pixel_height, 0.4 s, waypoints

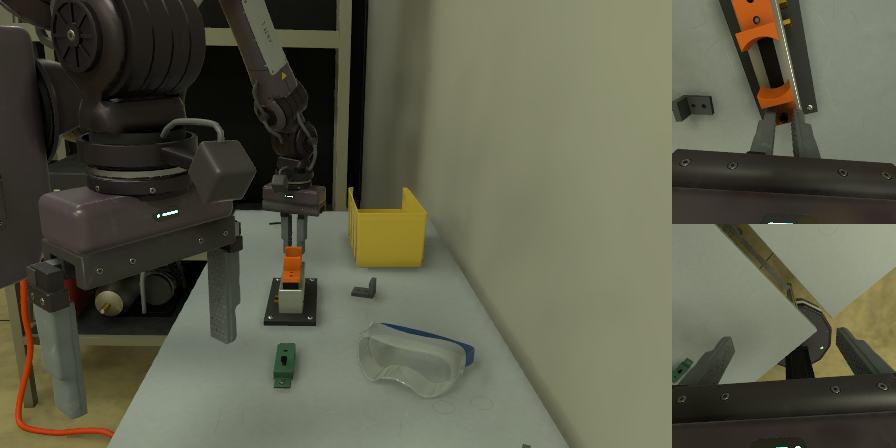R -120 206 347, 0 100 0, -62 0 -78, 110. L -72 370 1030, 0 100 -1, -95 0 31, 16. Base. Camera 460, 1 30 95, 100 -2 0

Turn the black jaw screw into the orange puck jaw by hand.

R154354254500500500500 L293246090500443500500 B500500500
